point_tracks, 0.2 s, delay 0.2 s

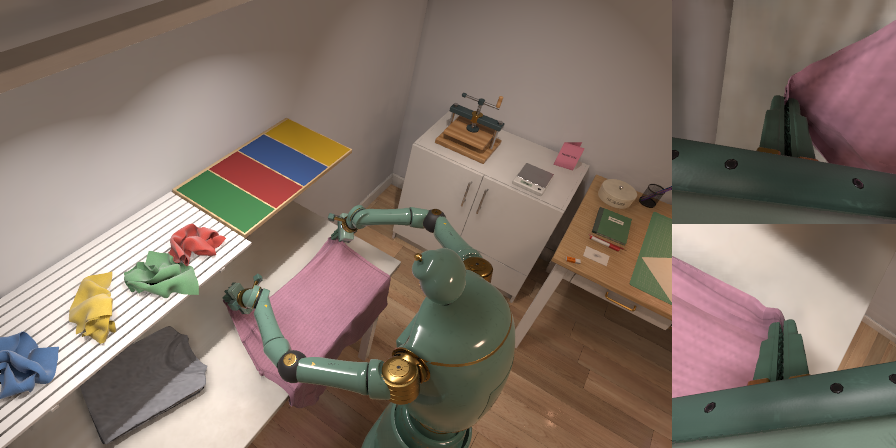R -7 53 1997, -47 38 80, -6 -91 41, 3. L -398 272 1740, -67 11 74, 51 78 35, 2. Base. Camera 2302, 8 -71 -70
0: (347.4, 224.8, 1.902)
1: (333.5, 238.1, 1.992)
2: (333.2, 233.2, 2.002)
10: (243.5, 297.5, 1.651)
11: (228.1, 299.6, 1.744)
12: (224.5, 295.1, 1.736)
base: (0.000, 0.000, 0.000)

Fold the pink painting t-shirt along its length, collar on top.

0: (347.4, 224.8, 1.902)
1: (333.5, 237.9, 1.993)
2: (333.2, 233.2, 2.001)
10: (243.5, 297.5, 1.652)
11: (228.0, 299.5, 1.744)
12: (224.5, 295.1, 1.736)
base: (0.029, 0.001, 0.000)
